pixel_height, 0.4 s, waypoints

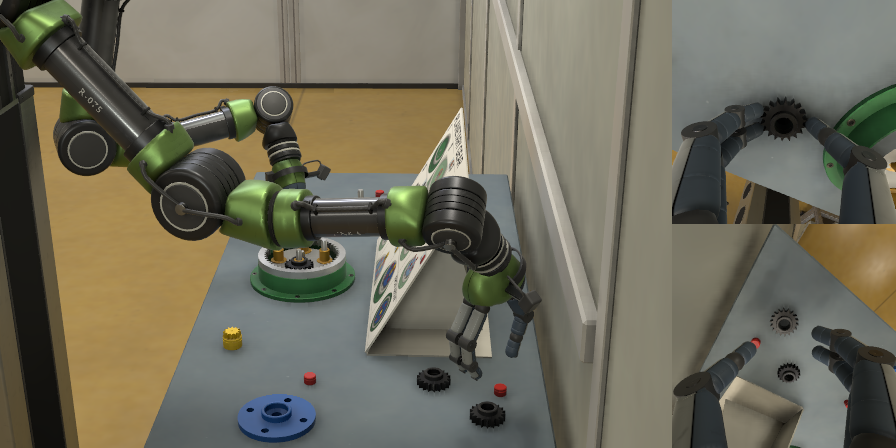R 194 751 1291, 0 100 0, -81 0 -58, 58, tips 0 -38 146, 12 37 147, -12 37 147. L -102 835 1890, 0 100 0, 39 0 -92, 44, tips 0 32 146, 12 -29 147, -12 -29 147. Base. Camera 852, -1 39 92, 100 2 0

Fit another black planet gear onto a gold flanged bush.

R490355100500500500501t500500500i500500500m500500500 L290229030500500500482t500487496i500509497m500509498 B500500500
